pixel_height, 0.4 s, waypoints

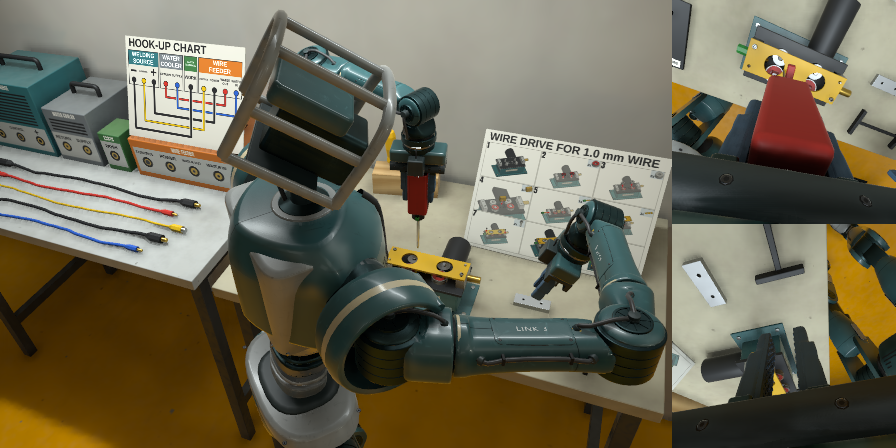R 332 870 818, -33 93 15, -40 0 -91, 19. L 111 757 1004, -1 100 0, 97 0 -25, 42. Base. Camera 1045, -5 63 77, 100 8 0

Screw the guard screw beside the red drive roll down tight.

R539287177500500500500 L443204288500499499483 B500500500
